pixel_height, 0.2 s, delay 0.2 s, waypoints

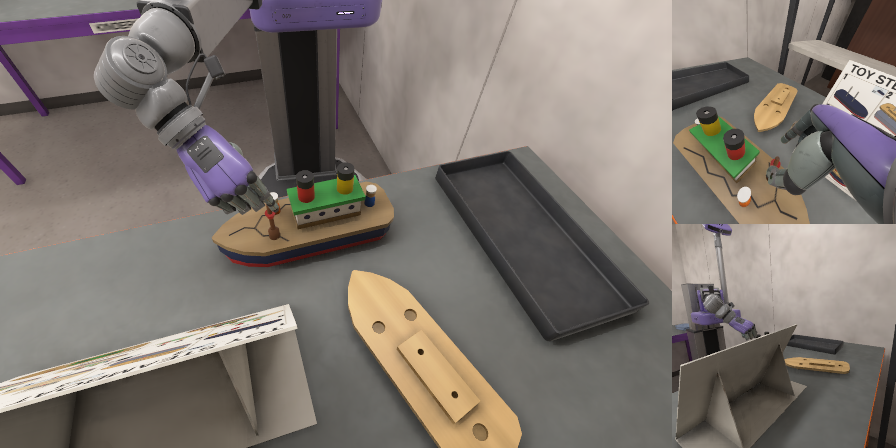R -108 403 375, 35 91 24, 56 0 -83, 21, tips 15 20 122, 15 75 123, 7 37 87, -9 31 78, -18 32 70. Base. Camera 574, 1 79 62, 100 -1 0

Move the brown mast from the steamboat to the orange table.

R263194172500500500501t500500500i500500500m500499499r500500500l500501500 B500500500
